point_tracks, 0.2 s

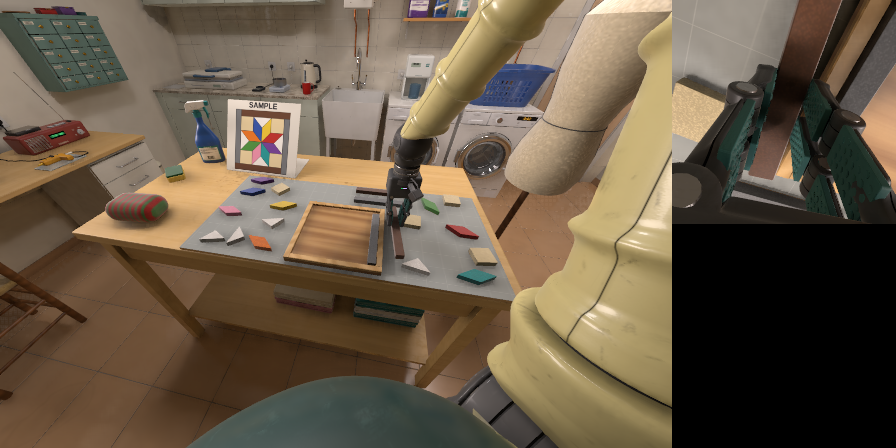R 179 -21 673, 0 75 66, -100 -6 7, 23. Base. Head -22 41. Camera 1362, 0 -75 -66
0: (402.4, 181.0, 0.593)
1: (401.8, 216.3, 0.671)
2: (387.3, 215.4, 0.674)
base: (0.000, 0.000, 0.000)
head: (-0.387, 0.720)

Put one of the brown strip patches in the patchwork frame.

0: (395.2, 178.3, 0.577)
1: (394.4, 214.3, 0.656)
2: (381.6, 214.9, 0.654)
